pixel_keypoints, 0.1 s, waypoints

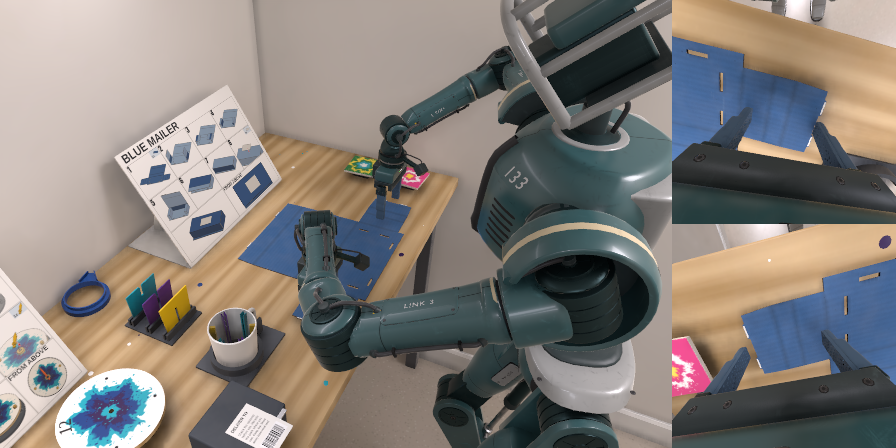R 137 -52 1441, -2 82 57, -43 51 -75, 100. L -28 164 1161, 3 76 65, -42 60 -68, 85. Base. Camera 869, -1 -79 -61

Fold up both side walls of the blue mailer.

R553418505558462504542495505 L484561512475651507499593515 B500500500
